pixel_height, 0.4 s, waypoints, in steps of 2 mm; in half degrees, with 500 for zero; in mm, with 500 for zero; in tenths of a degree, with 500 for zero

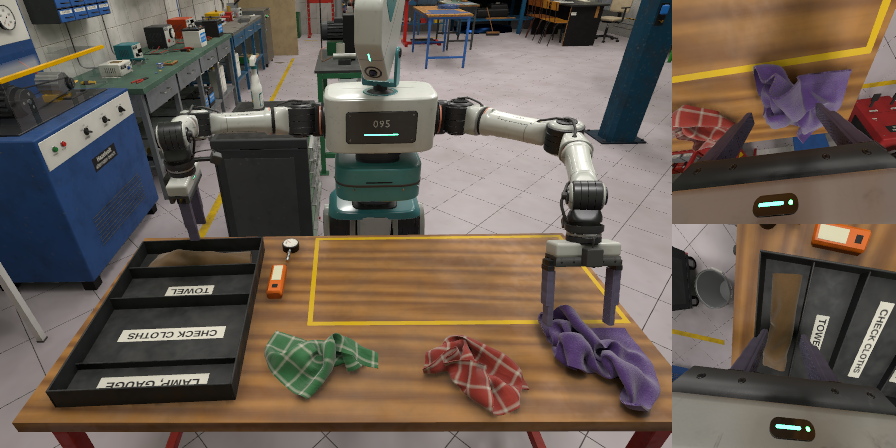R -377 576 912, -1 100 8, 4 8 -100, 60. L 494 642 628, 0 91 -41, 100 0 0, 115. Base. Camera 1535, -1 53 85, 100 2 0

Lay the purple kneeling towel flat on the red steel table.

R197227480 L572336426 B500500500
